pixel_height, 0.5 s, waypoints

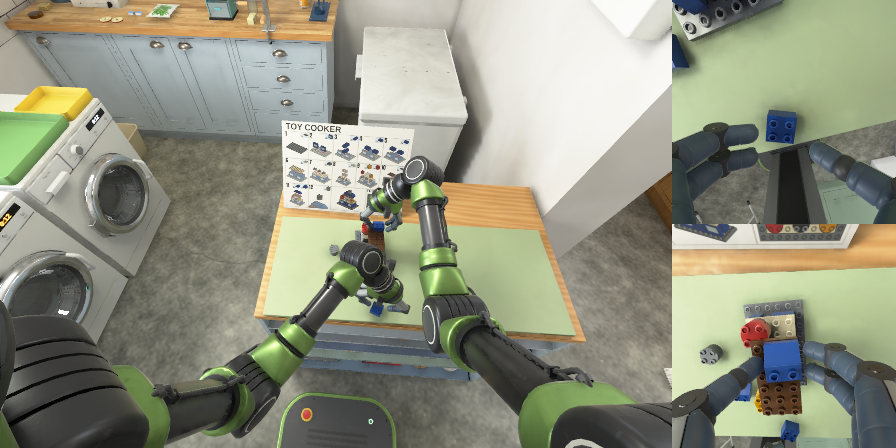R 129 757 511, -4 100 2, 100 4 -1, 37, tips 0 -27 145, 12 26 147, -12 26 147. L 120 827 290, 0 100 1, 91 0 -42, 42, tips 0 30 129, 12 -29 130, -12 -29 131. Base. Camera 884, 0 83 56, 100 0 0

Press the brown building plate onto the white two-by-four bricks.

R379219154500517499496t500502501i500496500m500496500 L378304058t500499499i500500500m500500500 B500500500
